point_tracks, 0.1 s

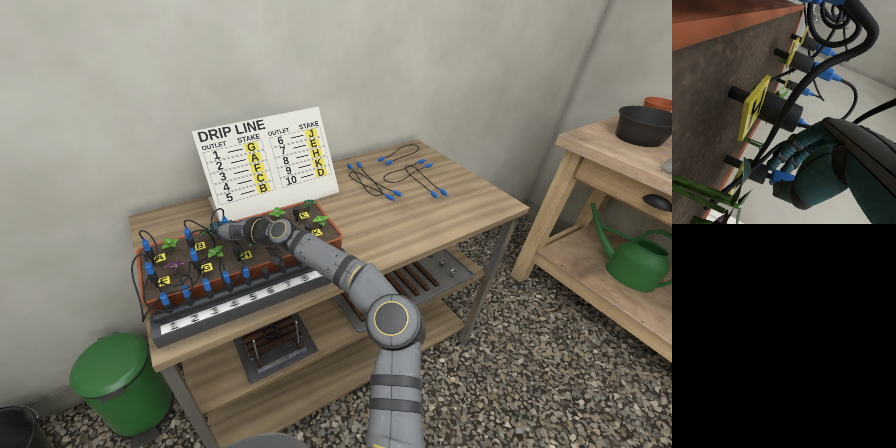R -279 7 908, -39 -22 89, -92 10 -38, 5, tips 3 31 103, 21 46 105, 4 52 106. Base. Camera 1544, 0 -78 -63
0: (232.0, 237.5, 0.801)
1: (230.9, 225.1, 0.913)
2: (220.7, 226.0, 0.904)
3: (0.003, 0.031, 0.103)
4: (0.021, 0.046, 0.105)
5: (0.004, 0.052, 0.106)
base: (0.000, 0.000, 0.000)

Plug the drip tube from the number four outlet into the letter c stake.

0: (232.3, 237.0, 0.802)
1: (230.3, 225.1, 0.914)
2: (222.2, 225.9, 0.906)
3: (0.014, 0.052, 0.095)
4: (0.017, 0.033, 0.098)
5: (0.004, 0.042, 0.102)
